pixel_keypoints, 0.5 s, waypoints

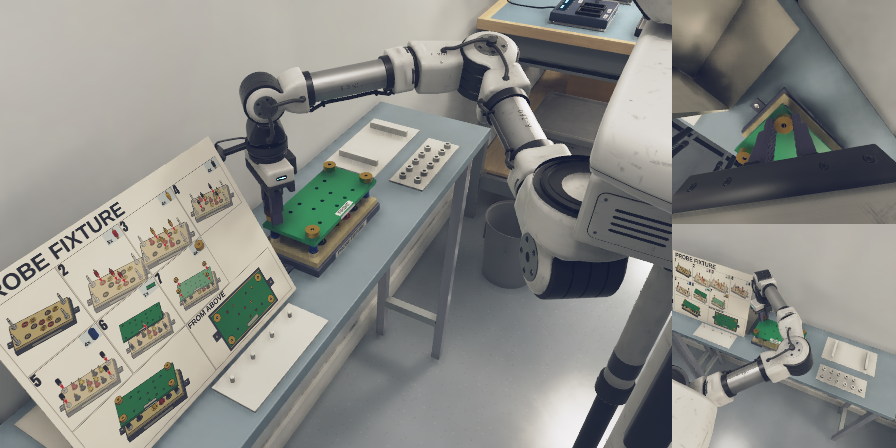R -113 -20 1039, 1 79 61, -46 -54 71, 23. Base. Camera 710, -1 -79 -61

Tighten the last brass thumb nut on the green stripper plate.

R430396501442493497430470504 B500500500
